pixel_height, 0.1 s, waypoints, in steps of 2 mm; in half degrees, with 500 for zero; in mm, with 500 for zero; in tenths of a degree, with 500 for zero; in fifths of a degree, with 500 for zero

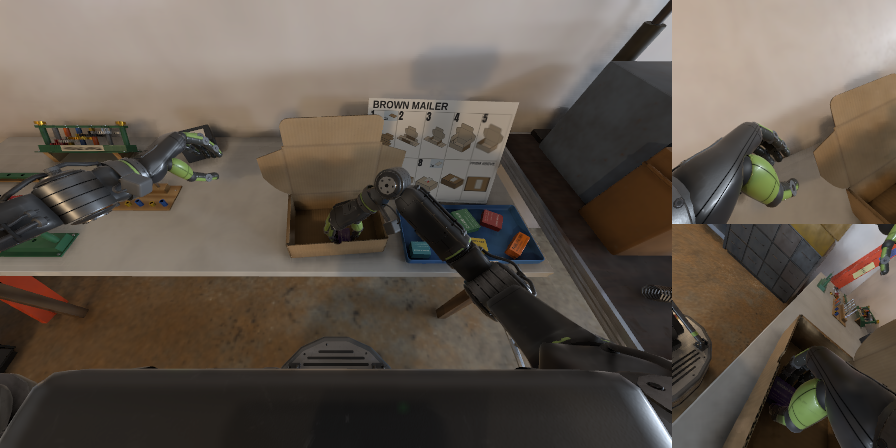R 22 556 340, 0 100 0, -100 0 -8, 30, tips 15 22 124, 21 67 125, 4 68 125, -13 68 122, -28 64 109. L -269 337 396, 44 77 47, -5 54 -84, 33, tips 15 -23 124, 21 -70 126, 4 -70 125, -12 -70 122, -28 -72 109. Base. Head 0 55. Camera 1299, 0 82 57, 100 0 0

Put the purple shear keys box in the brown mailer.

R343239365500500500485t500514497i500492498m500497499r500499500l500500500 L210160484497496499499t501500499r500500500l501500500 B500500500 E495498
